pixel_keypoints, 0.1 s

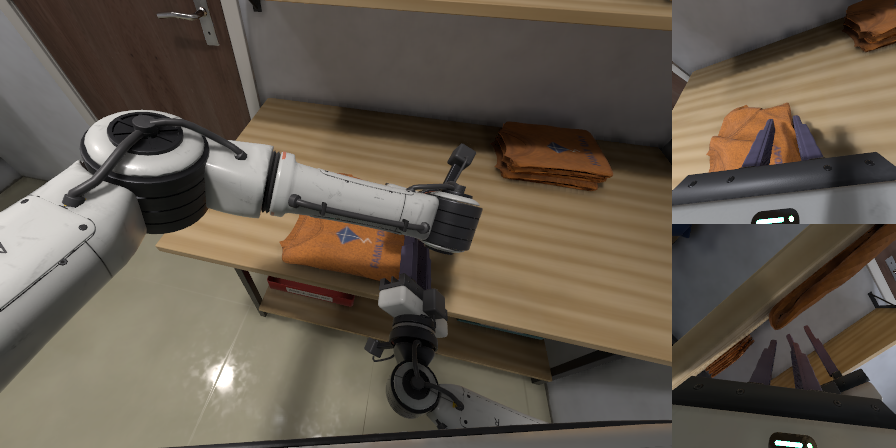R 155 29 548, 21 -75 63, -68 -58 -46, 28. L 142 -48 586, 5 -18 98, 96 28 0, 35. Base. Head -3 52. Camera 1293, 0 -62 -78

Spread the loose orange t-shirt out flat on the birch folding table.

R588599464594526478582504477 L582465486581465490555454491 B500500500
